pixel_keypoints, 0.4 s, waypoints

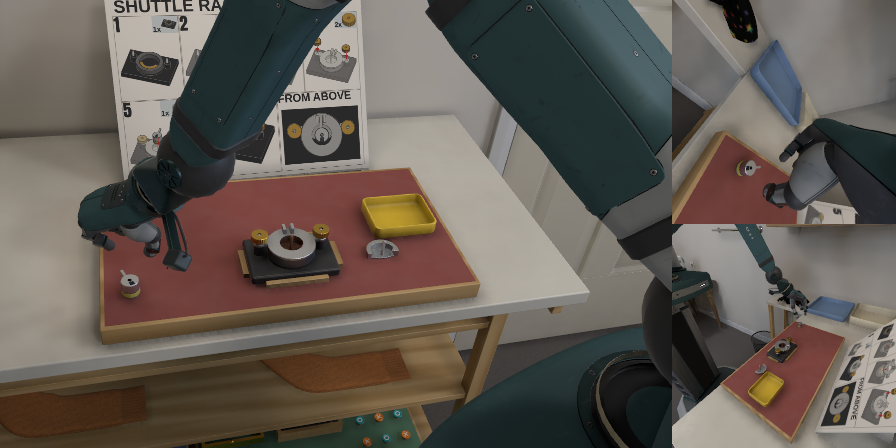R -259 27 869, -3 46 89, -99 -15 4, 22, tips 15 21 124, 15 73 125, 6 44 74. Base. Camera 689, 9 -78 -62

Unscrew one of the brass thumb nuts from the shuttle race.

R317390556360506512331495530t500500500i500500500m499500499 B500500500
